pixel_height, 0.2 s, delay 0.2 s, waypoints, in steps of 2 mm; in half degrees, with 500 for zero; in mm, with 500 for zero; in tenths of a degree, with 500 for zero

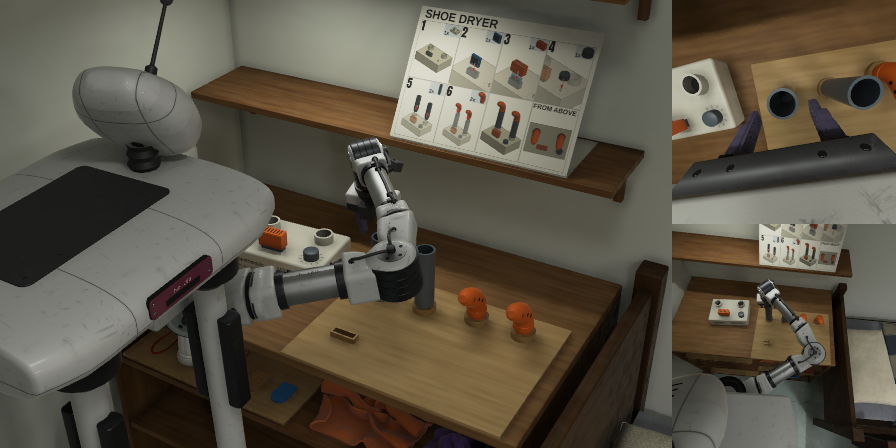R 60 1057 1760, 12 97 23, 88 0 -48, 67. Base. Camera 2064, -2 51 86, 100 3 0

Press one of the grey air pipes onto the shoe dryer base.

R379236496500500500500 B500500500
